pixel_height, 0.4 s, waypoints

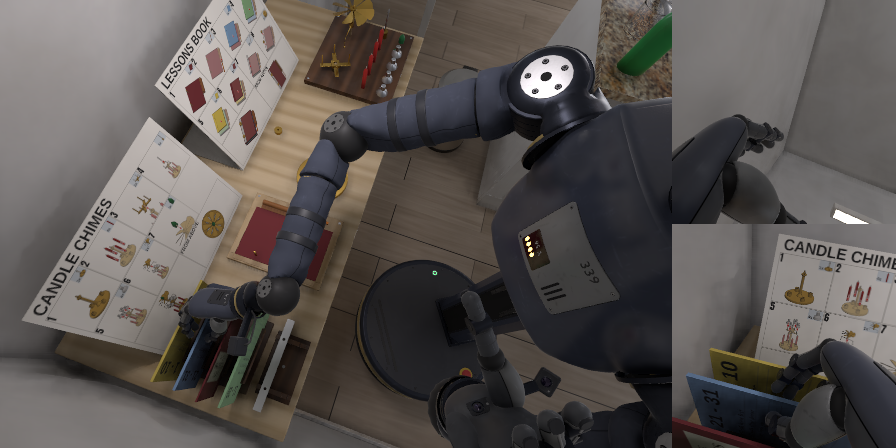R -224 767 67, -32 85 -41, -91 -15 39, 19, tips 15 30 124, 23 64 126, 6 64 125, -10 40 66, -21 39 60. L 143 278 12, -30 -70 65, -11 70 70, 96, tips 15 12 123, 21 -106 124, 4 -106 125, -13 -107 122, -28 -104 102. Camera 898, 5 93 37, 100 -6 0

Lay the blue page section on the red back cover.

R200332131500500500487t499506500i500492500m500493500r500500500l500500500 L510351620500500500500
